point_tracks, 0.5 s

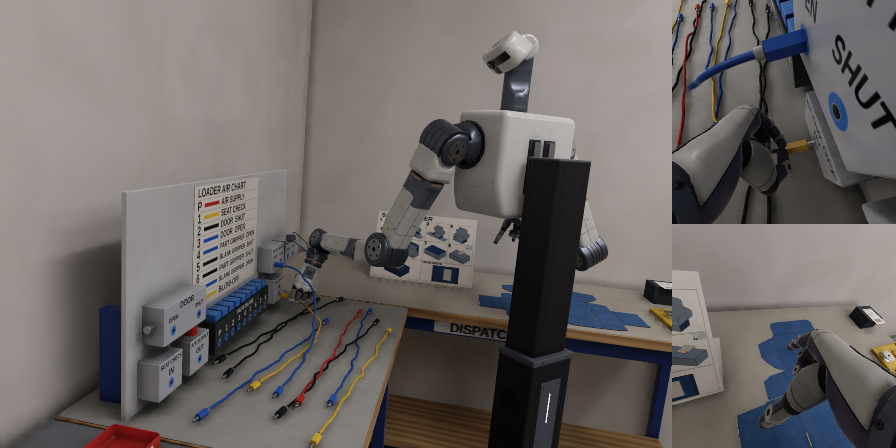R 649 62 2045, -29 86 42, 78 -5 63, 72, tips 15 -12 123, 15 105 124, 6 43 74, -10 40 66, -22 39 60. L -148 253 1745, -41 81 43, 11 -42 90, 0, tips 17 -40 105, 20 -48 107, 7 -46 63, -10 -44 56, -22 -42 51. Base. Camera 574, 7 -98 -16
0: (518.0, 211.9, 1.995)
1: (497.4, 239.9, 2.016)
2: (511.1, 238.3, 2.074)
3: (0.015, -0.012, 0.123)
4: (0.015, 0.105, 0.124)
5: (0.006, 0.043, 0.074)
6: (-0.010, 0.040, 0.066)
7: (-0.022, 0.039, 0.060)
10: (303.7, 272.2, 1.694)
11: (290.4, 298.8, 1.754)
12: (289.2, 302.1, 1.736)
13: (0.017, -0.040, 0.105)
14: (0.020, -0.048, 0.107)
15: (0.007, -0.046, 0.063)
16: (-0.010, -0.044, 0.056)
17: (-0.022, -0.042, 0.051)
base: (0.000, 0.000, 0.000)

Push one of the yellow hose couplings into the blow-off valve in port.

0: (517.7, 211.9, 1.995)
1: (497.1, 239.9, 2.017)
2: (510.9, 238.3, 2.074)
4: (0.015, 0.106, 0.124)
10: (301.4, 269.5, 1.697)
11: (288.1, 296.1, 1.757)
12: (286.9, 299.4, 1.739)
13: (0.021, -0.063, 0.089)
14: (0.025, -0.027, 0.088)
